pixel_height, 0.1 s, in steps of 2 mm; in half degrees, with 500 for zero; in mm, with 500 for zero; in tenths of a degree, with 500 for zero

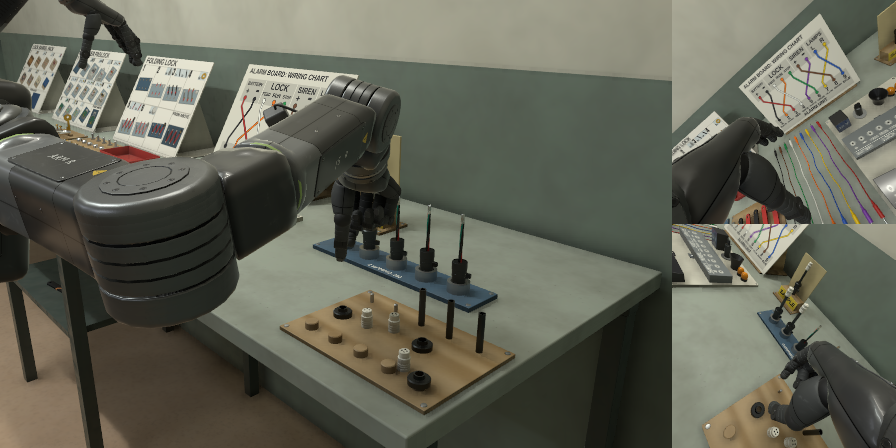R 14 292 773, -14 99 4, 29 0 96, 21, tips 15 22 124, 15 72 126, 6 43 74, -10 40 66, -22 40 59. L -467 93 1320, 0 100 0, -74 0 -68, 96, tips 15 12 123, 21 -106 124, 4 -106 125, -13 -107 122, -28 -104 102. Base. Camera 1197, 0 32 95, 100 0 0

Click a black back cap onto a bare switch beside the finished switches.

R342274434501498503500t500500500i500500500m500500500r500500500l500500500 L110060552 B500500500
